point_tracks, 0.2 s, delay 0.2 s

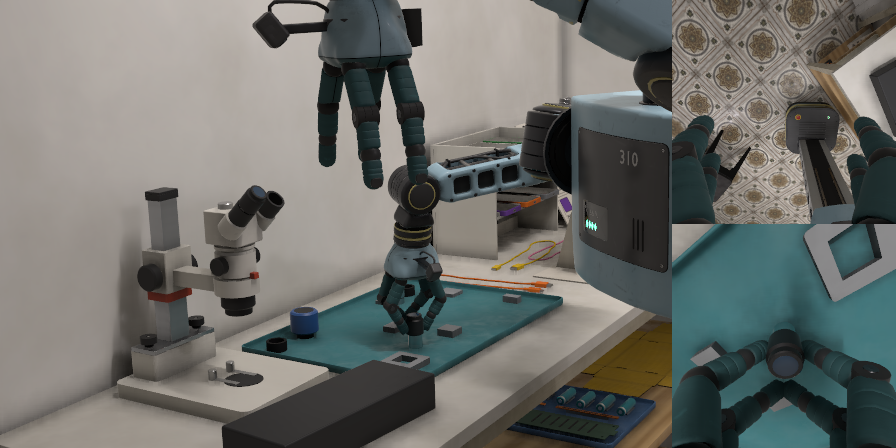R 120 155 1775, 0 94 33, -92 12 -36, 22, tips 19 -18 130, 19 20 131, -19 5 126, -19 -6 126. L 28 -54 922, 5 98 20, -28 -18 94, 112, tips 19 66 131, 19 -66 131, -19 -66 131, -19 66 131. Base. Camera 567, -5 -98 -20
0: (411.1, 249.2, 1.736)
1: (420.7, 316.6, 1.783)
2: (397.3, 320.6, 1.768)
3: (0.019, -0.018, 0.130)
4: (0.019, 0.020, 0.131)
5: (-0.019, 0.005, 0.126)
6: (-0.019, -0.006, 0.126)
10: (361.9, 13.5, 0.897)
11: (345.8, 149.2, 0.984)
12: (394.7, 169.1, 0.860)
13: (0.019, 0.066, 0.131)
14: (0.019, -0.066, 0.131)
15: (-0.019, -0.066, 0.131)
16: (-0.019, 0.066, 0.131)
base: (0.000, 0.000, 0.000)

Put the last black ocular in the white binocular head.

0: (411.4, 232.3, 1.731)
1: (416.9, 301.1, 1.775)
2: (401.9, 303.5, 1.765)
3: (0.019, -0.002, 0.124)
4: (0.019, -0.007, 0.119)
5: (-0.019, -0.005, 0.121)
6: (-0.019, 0.005, 0.121)
10: (361.9, 13.5, 0.898)
11: (345.7, 149.3, 0.984)
12: (394.6, 169.2, 0.860)
